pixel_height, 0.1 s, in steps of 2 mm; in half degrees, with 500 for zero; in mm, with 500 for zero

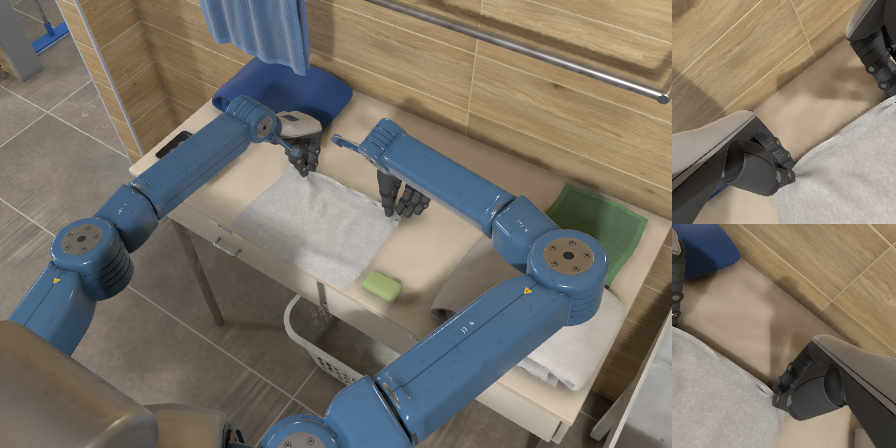R 55 1142 944, -14 97 -18, 56 22 79, 0, tips 21 55 178, 32 72 179, 6 70 177, -18 70 173, -40 73 155. L -150 1144 1082, 0 100 0, -59 0 -81, 0, tips 21 -56 177, 31 -74 179, 5 -71 177, -18 -70 173, -39 -73 155. Camera 2051, -5 79 62, 100 7 0

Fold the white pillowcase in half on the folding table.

R393203455486500510501t504534486i496481492m501495497l500500500 L306166454t502478492i498515495m500503498l500500500
